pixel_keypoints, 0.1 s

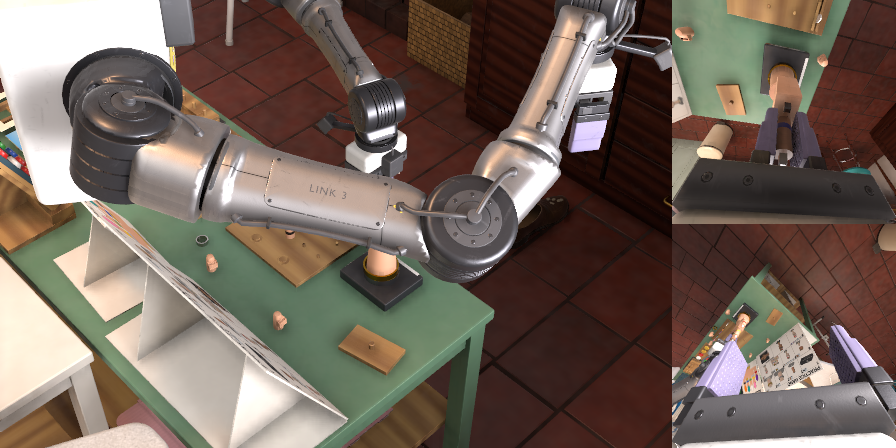R 302 -139 1275, 2 72 69, 14 69 -71, 94. L 68 -62 1689, 2 72 69, 73 -48 49, 17. Camera 1350, -2 -72 -69

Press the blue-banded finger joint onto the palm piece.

R748219500 L539363501549435503528456499
